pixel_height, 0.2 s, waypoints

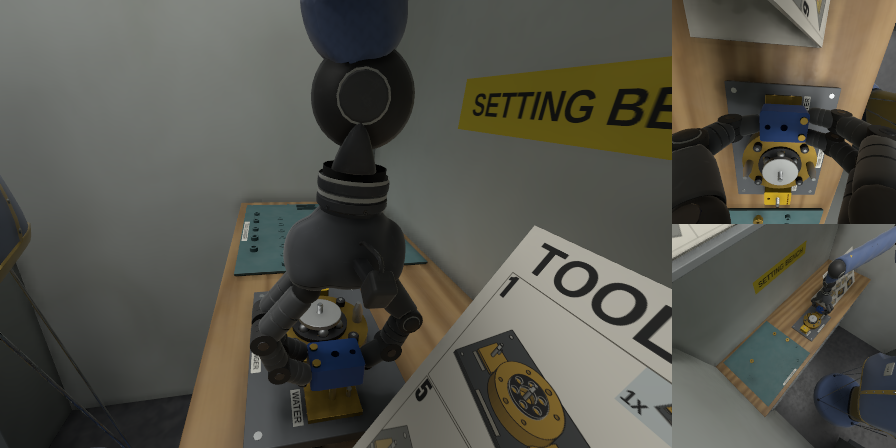R 10 258 249, -3 100 0, -98 -3 -21, 51, tips 0 -38 164, 15 36 163, -15 36 163. Camera 328, 2 37 93, 100 -5 0

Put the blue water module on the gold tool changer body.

R333370059500500500485t500508497i500494498m500493498
